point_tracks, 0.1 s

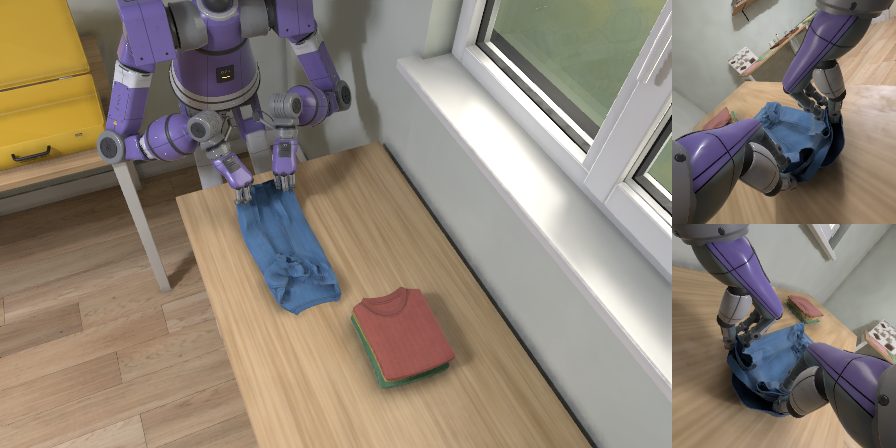R -253 -76 1524, -3 64 77, 71 55 -43, 1, tips 15 37 126, 19 52 126, 4 53 125, -12 47 122. L -152 -109 1557, -3 64 77, -4 -77 64, 1, tips 17 -35 126, 24 -50 126, 4 -52 125, -12 -47 122. Base. Camera 2013, 3 -63 -77
0: (237.8, 163.5, 1.432)
1: (240.2, 193.2, 1.529)
2: (245.0, 197.1, 1.520)
3: (0.015, 0.037, 0.126)
4: (0.019, 0.052, 0.126)
5: (0.004, 0.053, 0.125)
6: (-0.012, 0.047, 0.122)
10: (278.8, 152.4, 1.465)
11: (280.8, 181.3, 1.564)
12: (280.6, 186.7, 1.551)
13: (0.017, -0.035, 0.126)
14: (0.024, -0.050, 0.126)
15: (0.004, -0.052, 0.125)
16: (-0.012, -0.047, 0.122)
base: (0.000, 0.000, 0.000)

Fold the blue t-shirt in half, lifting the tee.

0: (238.8, 160.4, 1.405)
1: (240.9, 190.4, 1.503)
2: (245.7, 194.4, 1.494)
3: (0.018, 0.063, 0.115)
4: (0.019, 0.037, 0.120)
5: (0.005, 0.047, 0.123)
10: (280.2, 148.9, 1.439)
11: (282.2, 178.6, 1.538)
12: (282.0, 183.8, 1.525)
13: (0.017, -0.060, 0.116)
14: (0.019, -0.036, 0.120)
15: (0.005, -0.047, 0.123)
